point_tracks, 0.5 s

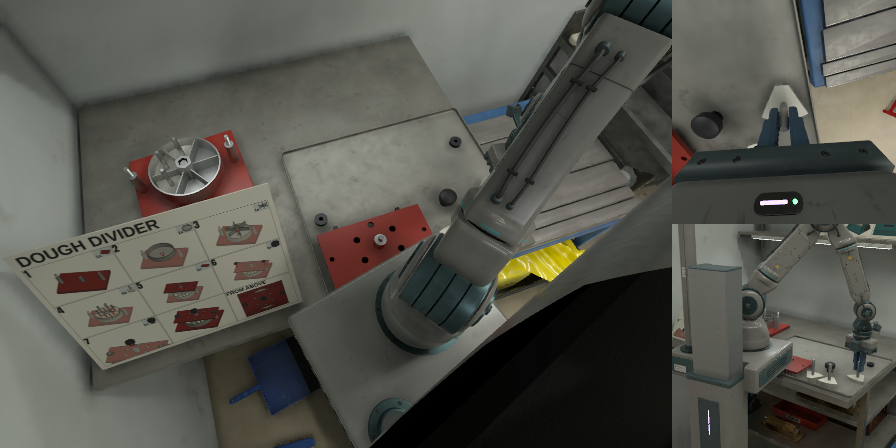R 390 -108 896, -2 43 90, 99 -13 9, 12. Base. Camera 809, 2 -43 -90
0: (518.7, 148.3, 0.788)
1: (488.9, 179.3, 0.895)
2: (501.6, 177.7, 0.898)
base: (0.000, 0.000, 0.000)

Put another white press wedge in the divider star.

0: (520.0, 144.8, 0.778)
1: (492.2, 176.3, 0.886)
2: (500.1, 175.3, 0.888)
